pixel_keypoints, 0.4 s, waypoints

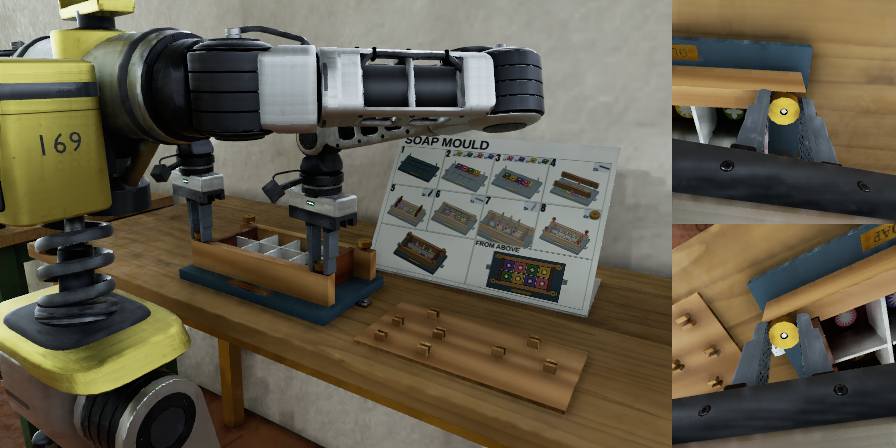R -22 65 839, 0 96 29, -70 -21 69, 25. L -263 18 997, 0 96 28, -71 -20 67, 25. Base. Camera 1233, 0 -96 -29

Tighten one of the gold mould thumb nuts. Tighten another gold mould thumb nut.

R485451500485561507486554493 L361422499367510494364515505 B500500500
